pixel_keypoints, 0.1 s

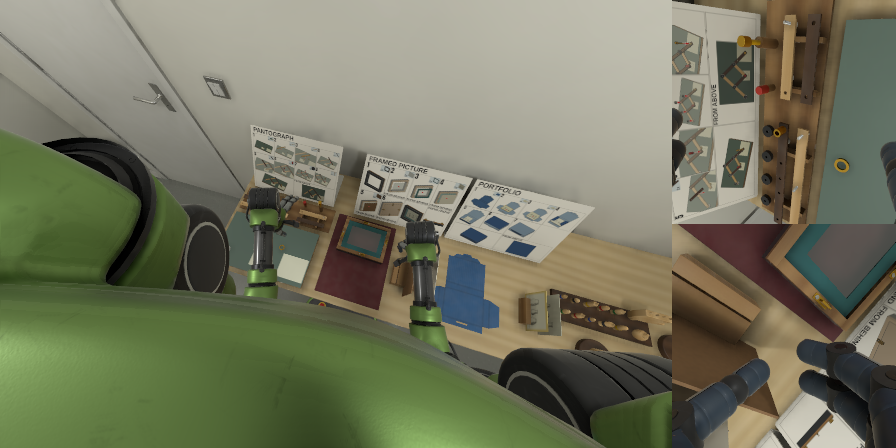R 265 111 875, -3 9 100, -45 -89 7, 18, tips 0 -18 145, 12 17 147, -12 17 147. L -183 -29 890, 18 -13 98, -28 94 18, 126, tips 0 75 145, 12 -74 147, -12 -74 147. Base. Camera 1017, 0 -39 -92

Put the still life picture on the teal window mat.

R592550474580555477575547477t500500500i500500500m500500500 L438492500 B500500500
